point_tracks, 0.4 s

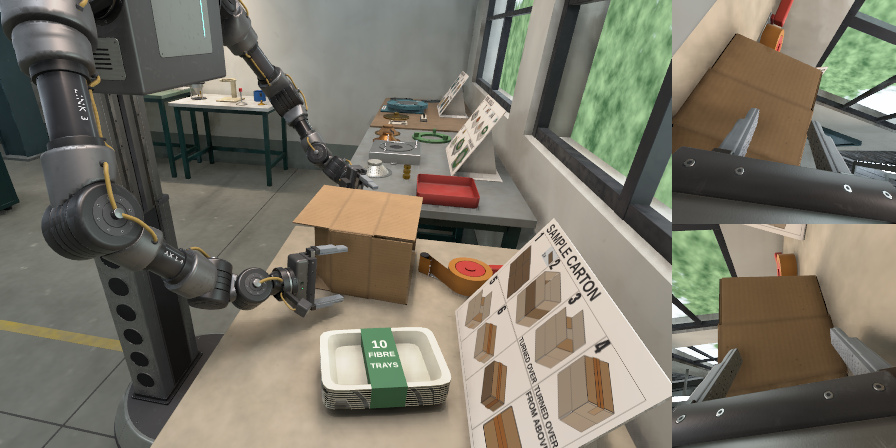R 7 114 869, 85 -7 53, -7 97 25, 110. L 106 -81 1160, 50 50 -71, 17 -86 -49, 61. Base. Camera 589, 2 -89 -45
0: (289.9, 281.3, 0.806)
1: (340.2, 245.9, 0.853)
2: (336.0, 299.4, 0.885)
10: (349.2, 179.5, 1.246)
11: (372.8, 184.0, 1.141)
12: (367.1, 207.9, 1.180)
base: (0.000, 0.000, 0.000)

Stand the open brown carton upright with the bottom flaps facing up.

0: (296.3, 285.0, 0.817)
1: (343.8, 244.0, 0.847)
2: (342.1, 291.8, 0.906)
10: (351.8, 180.8, 1.249)
11: (374.2, 186.2, 1.142)
12: (367.1, 209.9, 1.181)
